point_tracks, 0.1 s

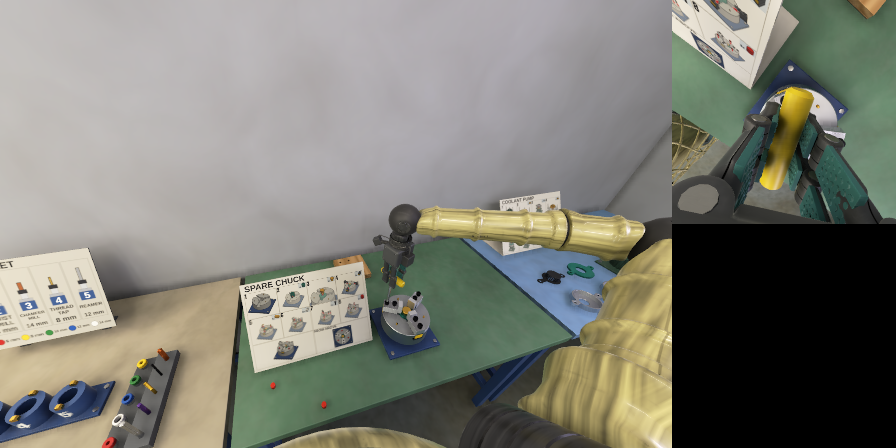R 188 179 747, 0 83 56, 80 -33 50, 20. Base. Camera 834, 0 -82 -57
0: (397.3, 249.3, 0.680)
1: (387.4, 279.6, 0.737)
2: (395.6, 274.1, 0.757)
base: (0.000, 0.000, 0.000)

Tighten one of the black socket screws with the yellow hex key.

0: (397.4, 249.3, 0.681)
1: (390.9, 278.8, 0.741)
2: (392.5, 274.8, 0.755)
